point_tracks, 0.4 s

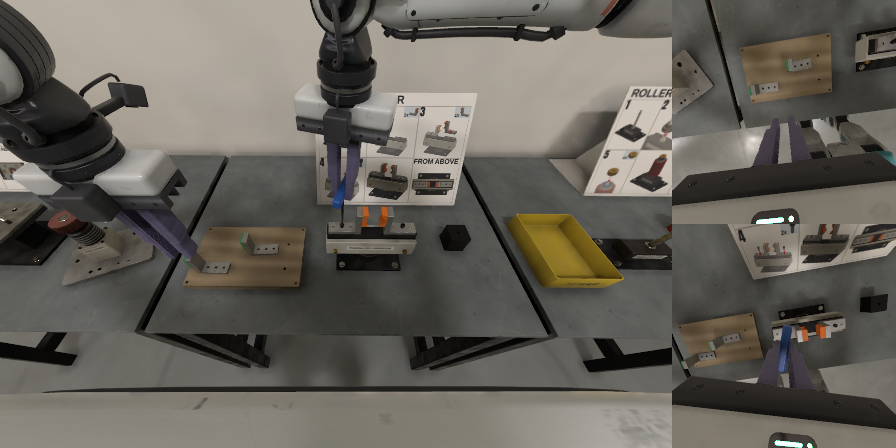R 13 -63 417, 0 61 79, 95 25 -19, 15. L -247 39 355, 0 62 79, 100 1 0, 16. Base. Head 0 52. Camera 1362, 0 -62 -79
0: (343.7, 127.8, 0.322)
1: (333.0, 187.1, 0.420)
2: (350.9, 191.2, 0.413)
10: (123.0, 192.7, 0.261)
11: (190.6, 247.5, 0.355)
12: (168.0, 247.3, 0.355)
base: (0.000, 0.000, 0.000)
head: (-0.001, 0.908)

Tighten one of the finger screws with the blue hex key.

0: (343.7, 128.8, 0.323)
1: (337.0, 188.0, 0.420)
2: (346.7, 191.3, 0.415)
10: (122.8, 192.6, 0.261)
11: (190.5, 247.4, 0.355)
12: (167.9, 247.2, 0.355)
head: (-0.002, 0.906)
